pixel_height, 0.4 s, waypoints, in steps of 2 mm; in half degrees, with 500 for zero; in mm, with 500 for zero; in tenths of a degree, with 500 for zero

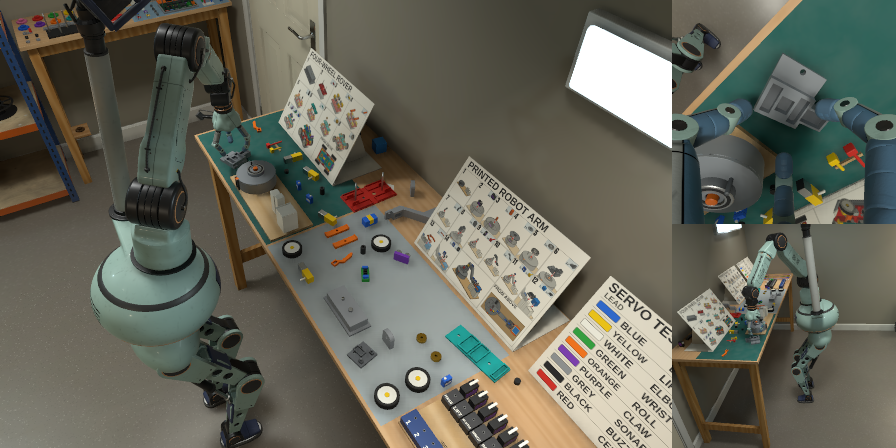R -357 1089 1487, 4 100 3, 67 -5 74, 63, tips 0 -40 146, 34 20 146, -34 20 147. Base. Camera 2008, -1 70 71, 100 1 0

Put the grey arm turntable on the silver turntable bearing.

R232147456500499500501t500500500i501501500m500500500
